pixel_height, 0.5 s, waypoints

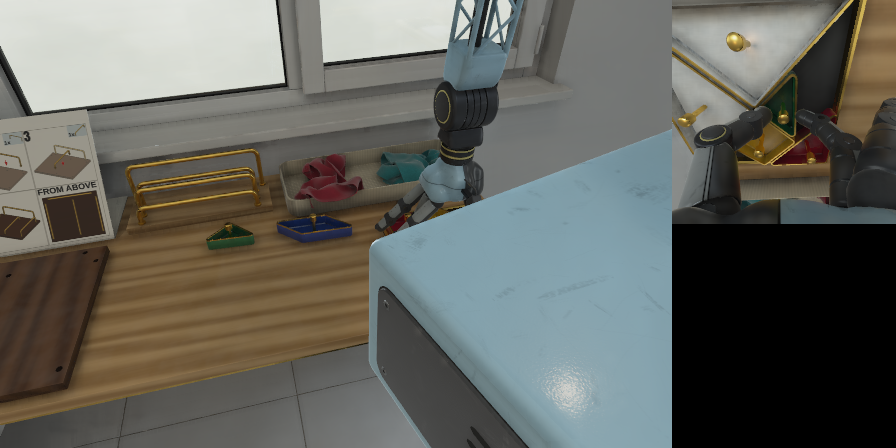R 198 551 694, -2 100 0, -99 -2 -15, 31, tips 0 -28 176, 30 123 159, 0 26 178, -30 125 157. Camera 611, -3 60 80, 100 4 0

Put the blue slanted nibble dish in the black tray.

R443216102499499497504t500499500i500502498m500502500r500499500
